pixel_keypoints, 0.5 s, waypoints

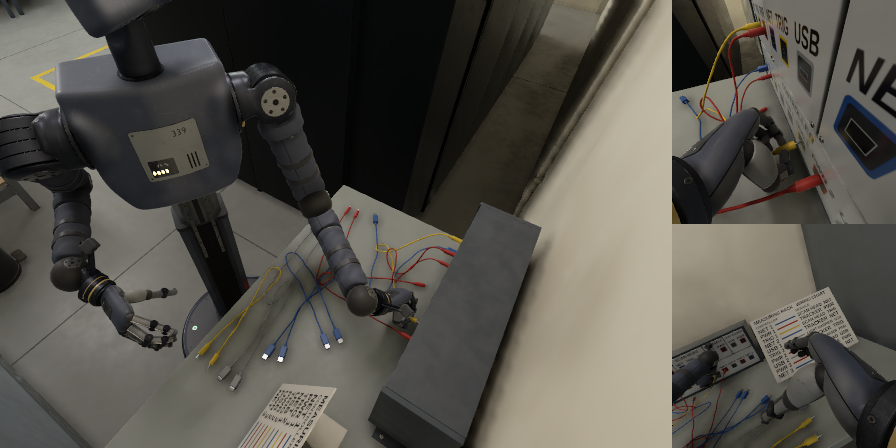R -354 189 785, 85 16 49, 31 60 -74, 96, tips 15 -12 123, 21 106 124, 4 106 125, -13 107 122, -28 104 102. L 204 262 1002, 39 76 51, -54 64 -55, 0, tips 17 -35 106, 19 -56 108, 6 -46 62, -10 -43 56, -22 -42 51. Base. Camera 979, 3 -64 -77

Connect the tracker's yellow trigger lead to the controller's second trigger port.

R271626500336600500335664500t500500500i500500500m500500500r500500500l500500500 L562597495573644497575639493t504477485i506522482m500500500r500500500l500500500 B500500500
